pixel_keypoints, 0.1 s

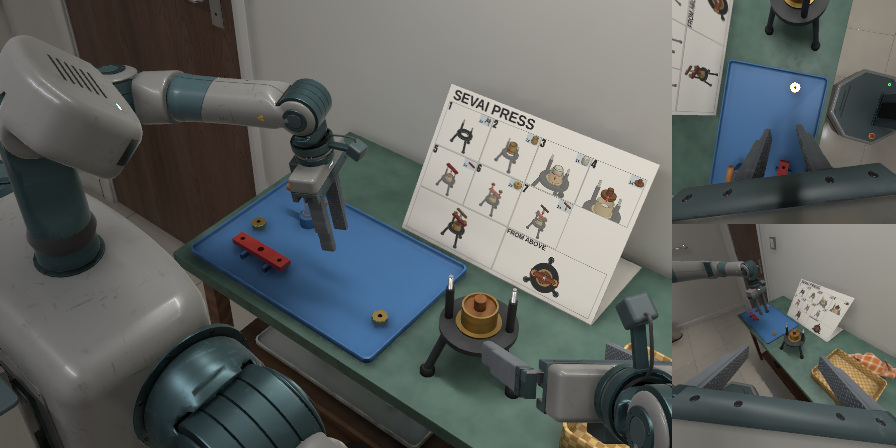R 232 141 922, -15 -7 99, 99 4 15, 128. L -3 16 1494, 18 76 63, -37 64 -67, 46. Base. Camera 1133, -4 -76 -65

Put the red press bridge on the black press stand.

R765737500 L460433531462530531480496528 B500500500
